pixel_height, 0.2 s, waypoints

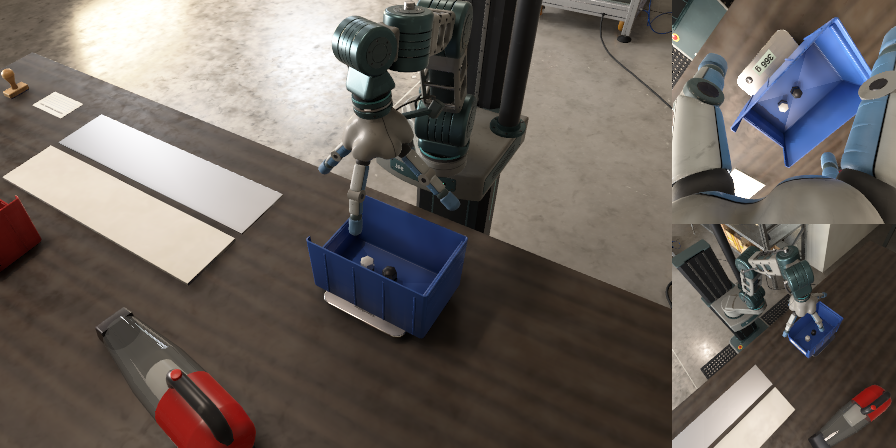R 40 675 736, 10 99 -8, -56 -1 -83, 160, tips 0 -94 158, 124 0 138, 0 93 158, -124 0 138. Camera 883, -5 71 70, 100 6 0

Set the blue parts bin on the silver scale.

R385180218502500502500t500500500i500500500m500501500r500500500
